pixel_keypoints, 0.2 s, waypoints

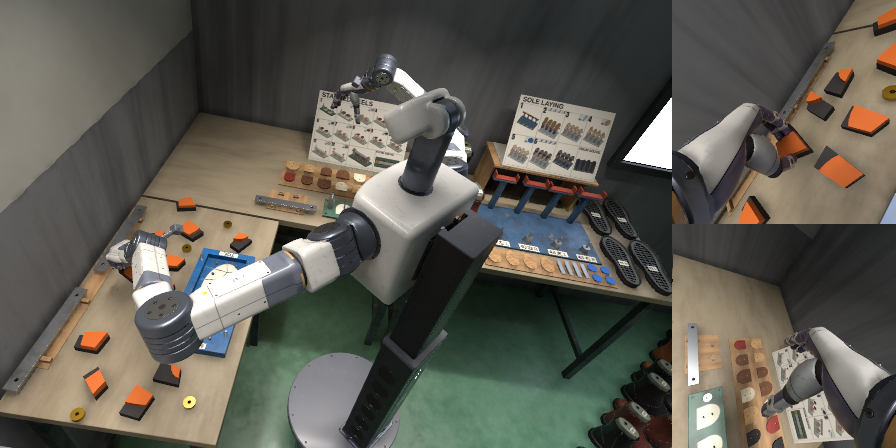R 34 -386 1431, -16 72 68, -70 -57 43, 96, tips 15 -12 123, 21 106 124, 4 106 125, -13 107 122, -28 104 102. L -565 126 1149, -22 69 69, 80 54 -28, 29, tips 15 -25 124, 23 -69 125, 6 -69 125, -10 -43 56, -22 -42 51. Camera 1066, 16 -72 -68

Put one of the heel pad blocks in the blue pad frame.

R515284500 L298527496306574497300562497t501485496i499509498m500508497r500500500l501501501
